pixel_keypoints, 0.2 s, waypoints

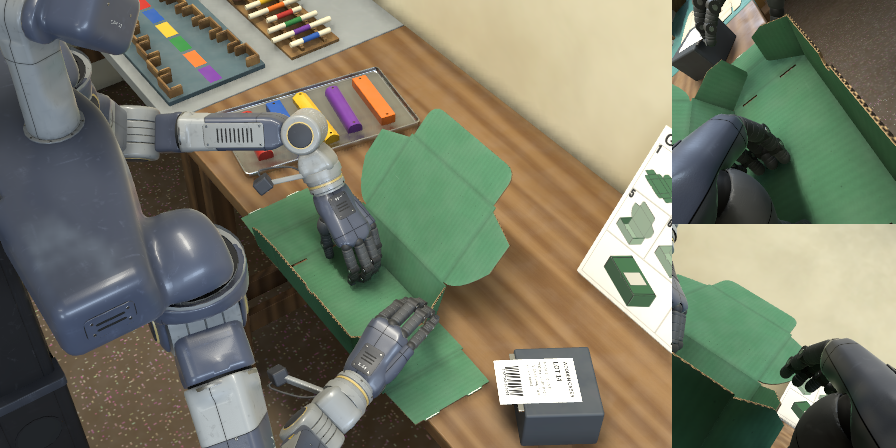R 100 162 1524, 51 -8 85, 34 -89 -29, 78, tips 15 0 124, 21 93 126, 4 93 125, -13 93 122, -28 95 107. L 10 68 1693, 3 70 71, -58 -56 59, 57, tips 15 -10 125, 21 -81 125, 4 -84 125, -12 -85 122, -27 -87 109. Base. Camera 1259, -3 -71 -70

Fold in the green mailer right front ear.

R533662506554683506576602511t500501500i500500500m500500500r500500500l500499500 L502489505491545505519588503t500500500i500497500m500500500r500500500l500501500 B500500500
